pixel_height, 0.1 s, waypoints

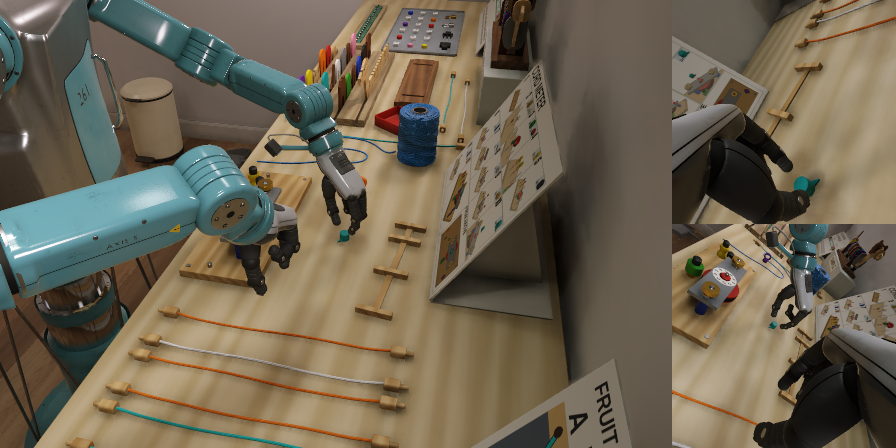R -89 491 562, 0 100 0, 47 0 89, 25, tips 15 19 124, 15 75 125, 7 43 74. L 9 608 830, 0 100 0, -69 0 72, 13, tips 15 -27 124, 16 -66 125, 7 -44 72. Base. Camera 643, -1 59 81, 100 1 0

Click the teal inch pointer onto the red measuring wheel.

R272272152500499500499t500500500i500499500m500500500 L343228025500500500503t500502501i500498501m500500502 B499500500
